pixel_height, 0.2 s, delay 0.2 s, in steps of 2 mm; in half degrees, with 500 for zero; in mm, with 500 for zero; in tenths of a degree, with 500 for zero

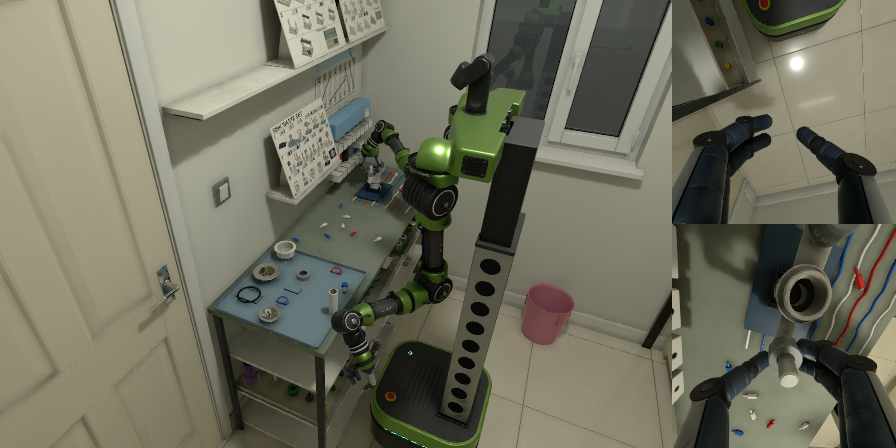R 178 1048 2042, 5 100 -6, 100 -6 -8, 26, tips 0 -22 145, 12 22 146, -12 21 146. L 81 1216 895, 0 100 0, 68 0 -73, 26, tips 0 22 146, 12 -21 146, -12 -21 146. Base. Camera 1980, 0 56 83, 100 0 0

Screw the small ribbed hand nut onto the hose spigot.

R370171466502594501485t500519493i500487496m500481493 L360382382500500500499i500500500m500500500
